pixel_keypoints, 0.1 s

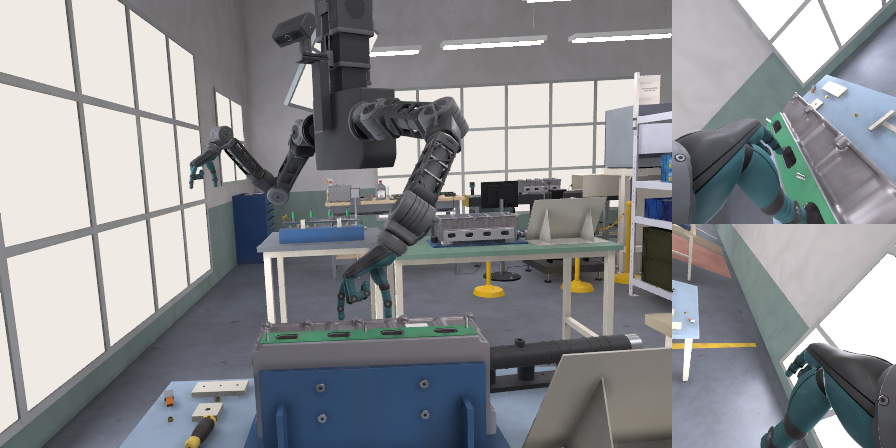R -521 -154 1838, 5 99 12, -75 11 -65, 58, tips 15 -3 124, 15 97 125, 6 44 74, -10 40 66. L 57 179 946, 5 100 -4, 100 -5 -3, 55, tips 15 1 125, 15 -94 126, 6 -45 67, -10 -42 59. Base. Camera 583, -5 -99 -12

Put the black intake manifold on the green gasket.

R365394500378439502357441498m500500500r500500500 L524517502546604502507606503t500501500i500498500m500501505r500501505 B500500500
